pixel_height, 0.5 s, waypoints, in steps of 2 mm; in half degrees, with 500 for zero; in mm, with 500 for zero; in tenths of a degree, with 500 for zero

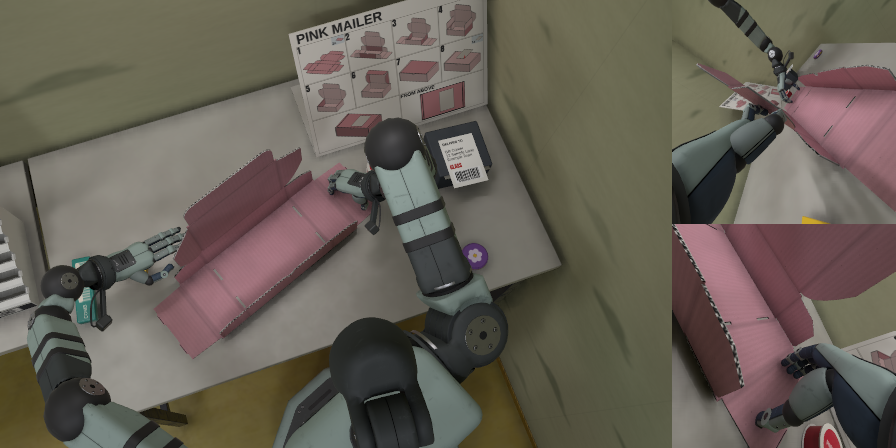R 31 1328 516, -2 100 -1, -84 -1 54, 64, tips 8 2 105, 17 80 105, 3 78 105, -11 80 102. L -351 1248 341, 22 96 17, -78 28 -55, 36, tips 44 -73 63, 29 -118 71, 4 -126 89, -15 -119 85. Base. Camera 2143, 0 95 33, 100 0 0

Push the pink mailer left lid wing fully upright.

R348201402499500501502t505498500i500500500m500502501r500499500 L176284439502508495499t500500501i501501500m500500500r500500500 B500500500
